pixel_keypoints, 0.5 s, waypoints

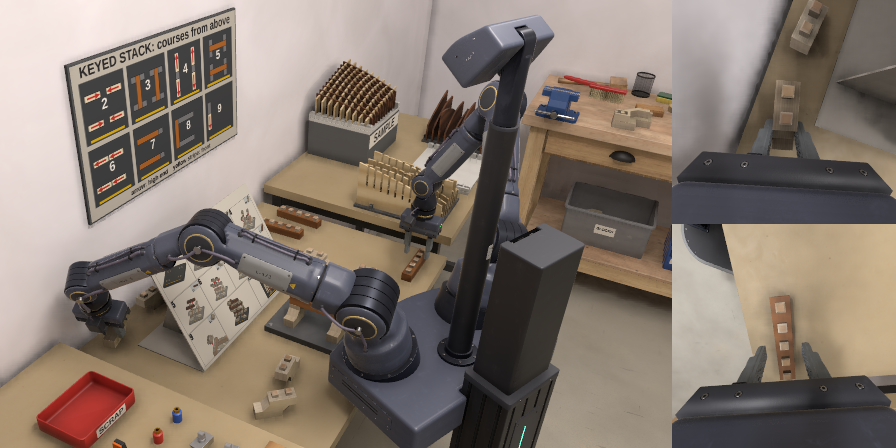R 234 79 1925, -6 86 52, -89 -27 36, 50. L -527 253 1583, 1 59 81, 98 14 -12, 29. Base. Camera 1105, 6 -85 -52

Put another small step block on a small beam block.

R585486500 L269613405289656412280654409 B500500500
